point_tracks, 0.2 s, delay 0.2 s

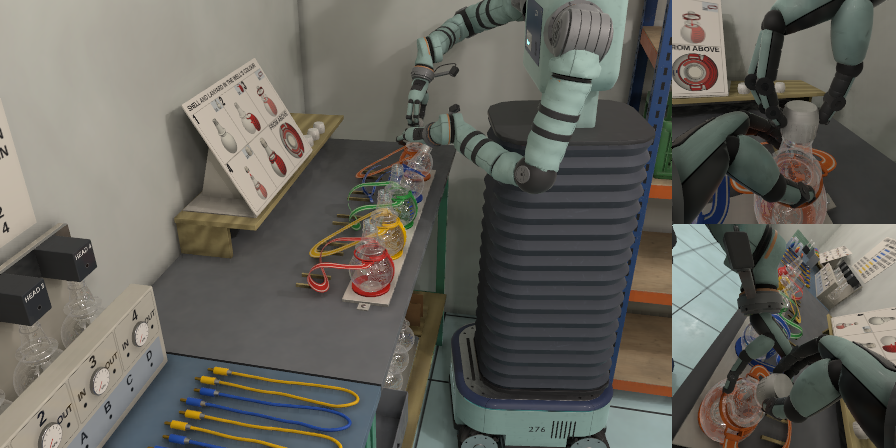R 229 -286 1845, 5 88 47, -53 42 -73, 27, tips 11 18 104, 19 57 105, 5 59 105. L 228 -231 1870, 15 21 97, 97 14 -19, 52, tips 13 -4 105, 20 -64 106, 6 -74 105. Base. Camera 1596, -5 -88 -47
0: (417.3, 78.4, 1.789)
1: (420.8, 118.1, 1.863)
2: (413.3, 123.3, 1.828)
3: (0.011, 0.018, 0.104)
4: (0.019, 0.057, 0.105)
5: (0.005, 0.059, 0.105)
10: (413.8, 126.5, 1.755)
11: (428.1, 142.9, 1.864)
12: (402.9, 139.8, 1.877)
13: (0.013, -0.004, 0.105)
14: (0.020, -0.064, 0.106)
15: (0.006, -0.074, 0.105)
base: (0.000, 0.000, 0.000)

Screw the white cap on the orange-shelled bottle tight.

0: (417.4, 80.0, 1.790)
1: (422.5, 121.7, 1.848)
2: (411.1, 122.7, 1.845)
3: (0.015, 0.040, 0.098)
4: (0.019, 0.048, 0.102)
5: (0.005, 0.047, 0.100)
10: (413.8, 126.6, 1.755)
11: (423.8, 142.4, 1.866)
12: (407.1, 140.4, 1.875)
13: (0.014, -0.031, 0.101)
14: (0.019, -0.050, 0.102)
15: (0.005, -0.059, 0.103)
